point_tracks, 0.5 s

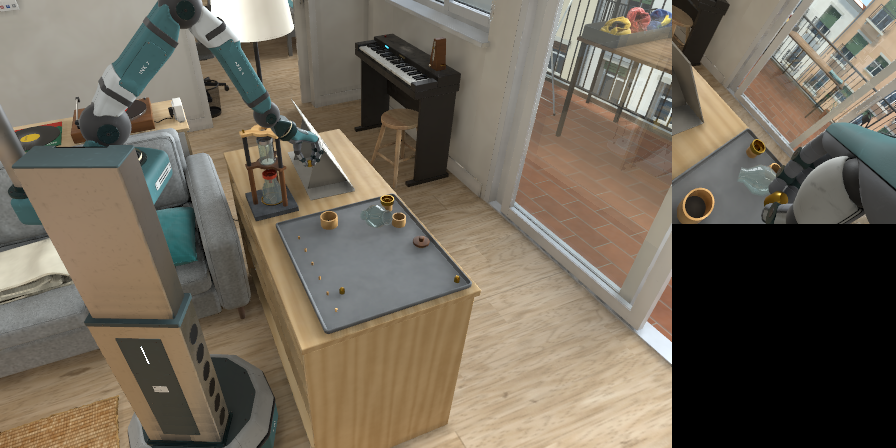R -89 -203 1519, 8 77 63, 88 -35 31, 8, tips 15 36 124, 21 59 125, 4 59 125. Base. Camera 1094, -4 -79 -62
0: (303.0, 127.1, 1.443)
1: (303.7, 161.8, 1.515)
2: (311.5, 159.1, 1.524)
3: (0.015, 0.036, 0.124)
4: (0.021, 0.059, 0.125)
5: (0.004, 0.059, 0.125)
base: (0.000, 0.000, 0.000)

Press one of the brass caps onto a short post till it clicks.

0: (288.6, 96.8, 1.463)
1: (291.2, 132.1, 1.535)
2: (296.2, 130.0, 1.543)
3: (0.016, 0.054, 0.117)
4: (0.020, 0.048, 0.121)
5: (0.005, 0.054, 0.122)
